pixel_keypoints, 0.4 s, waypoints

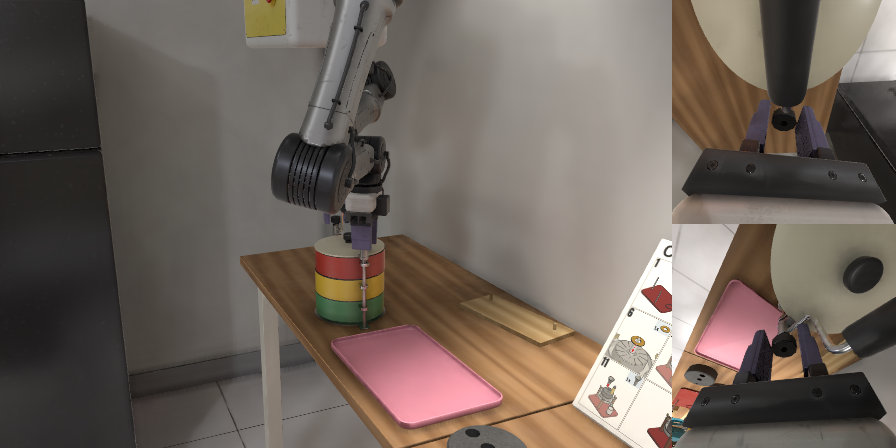R 57 33 1238, 1 96 27, 29 -27 92, 33. L 1 -17 1400, 1 96 27, -99 5 -14, 33. Base. Camera 562, -1 -96 -27

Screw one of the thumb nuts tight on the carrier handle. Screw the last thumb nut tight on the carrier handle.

R527435500527529500526518501 L499409500489489495510486505 B500500500
